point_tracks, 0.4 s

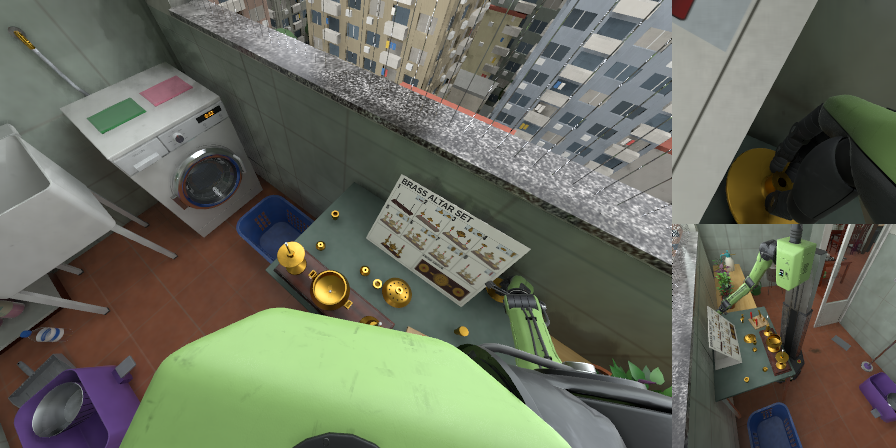R 594 233 803, 9 41 91, 80 -57 18, 17, tips 15 33 125, 24 64 125, 6 65 125, -10 41 66. Base. Camera 886, 0 -48 -88
0: (522.9, 282.4, 0.694)
1: (497.2, 291.4, 0.799)
2: (504.1, 285.0, 0.806)
3: (0.015, 0.033, 0.125)
4: (0.024, 0.064, 0.125)
5: (0.006, 0.065, 0.125)
6: (-0.010, 0.041, 0.066)
base: (0.000, 0.000, 0.000)

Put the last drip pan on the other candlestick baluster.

0: (524.4, 282.1, 0.691)
1: (500.0, 289.7, 0.798)
2: (503.7, 286.2, 0.801)
3: (0.017, 0.054, 0.116)
4: (0.022, 0.053, 0.122)
5: (0.005, 0.054, 0.121)
6: (-0.010, 0.041, 0.061)
